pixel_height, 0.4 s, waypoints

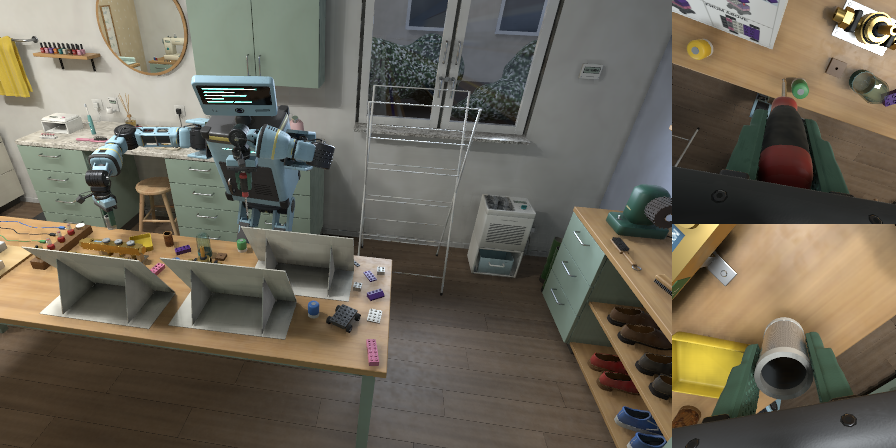R -976 944 1540, 0 100 0, -79 0 61, 38. L -339 705 1439, 0 100 1, -100 0 3, 29. Base. Camera 1057, 2 52 86, 100 -3 0

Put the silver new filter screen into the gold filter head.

R132217162500479499495 L244185353500500500471 B500500500
